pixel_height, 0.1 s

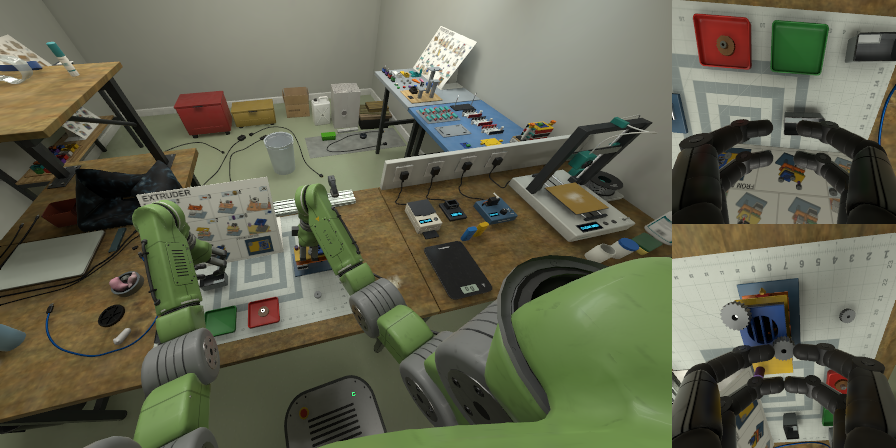R -100 679 427, -15 99 -2, 15 0 -99, 17, tips 18 -16 131, 18 17 131, -18 7 128, -18 -7 128. L -388 648 337, 3 100 1, -96 4 -27, 22, tips 18 19 131, 18 -19 131, -18 -19 131, -18 19 131. Base. Camera 789, 0 78 63, 100 0 0

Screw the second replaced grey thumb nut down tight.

R306249109500562501485t500503498i500495498m500502501r500496501 L210270141500500500499i500500500m500500500r500500500 B500500500
